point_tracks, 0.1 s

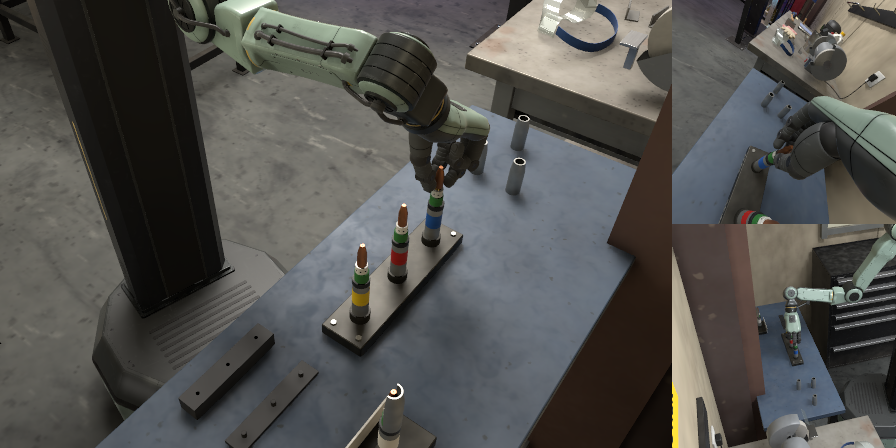R 145 -68 945, 0 72 70, 75 -46 48, 8, tips 19 43 148, 31 67 149, 8 73 150, -13 52 68. Base. Camera 767, 0 -71 -70
0: (445.2, 106.4, 0.861)
1: (428.6, 180.1, 0.938)
2: (441.6, 172.0, 0.952)
3: (0.019, 0.043, 0.148)
4: (0.031, 0.067, 0.149)
5: (0.008, 0.073, 0.150)
6: (-0.013, 0.052, 0.068)
base: (0.000, 0.000, 0.000)

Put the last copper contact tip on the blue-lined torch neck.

0: (446.9, 106.6, 0.860)
1: (433.3, 181.5, 0.935)
2: (440.1, 170.6, 0.952)
5: (0.008, 0.072, 0.150)
